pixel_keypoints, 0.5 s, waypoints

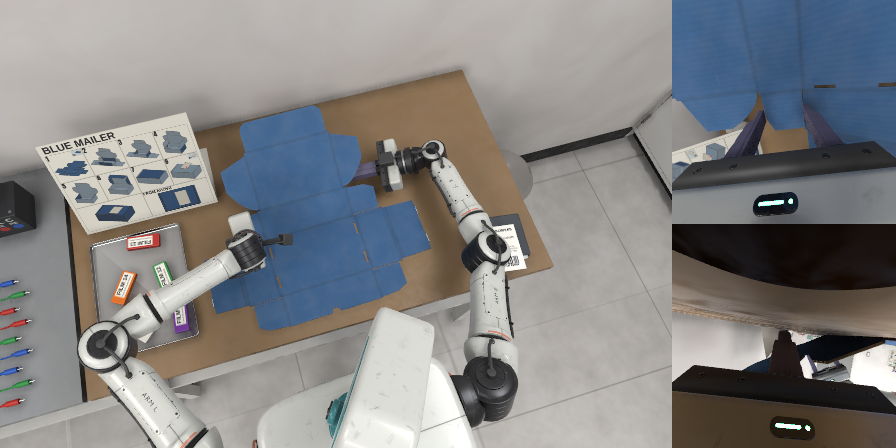R 5 -126 1294, -95 19 25, 9 93 -36, 0. L -225 19 1220, -18 -14 97, 27 94 19, 70. Base. Camera 1181, 1 -37 -93

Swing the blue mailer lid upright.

R544414500500424500501434500 L407533471425548474411491478 B500500500
